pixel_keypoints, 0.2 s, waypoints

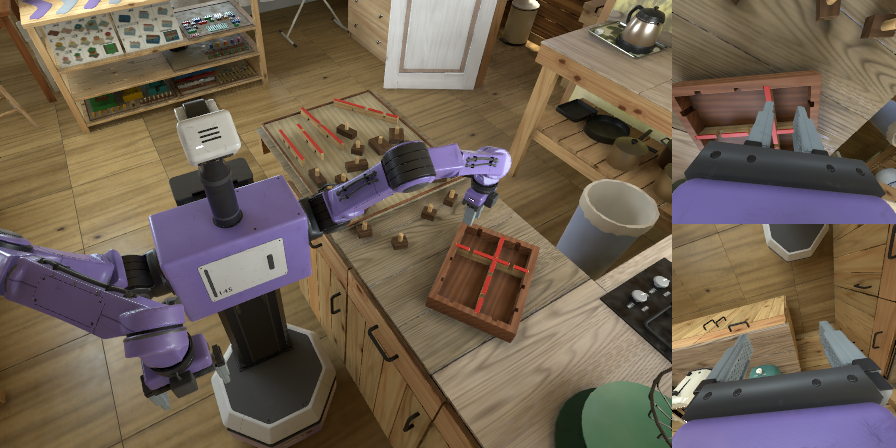R -245 282 724, 0 66 75, 90 -33 28, 94. L 400 -22 1227, 0 66 76, 69 -55 47, 30. Base. Camera 1067, 0 -66 -75

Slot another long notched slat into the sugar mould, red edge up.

R338696501325761501390718501 L644444500638481500629495500 B402497535
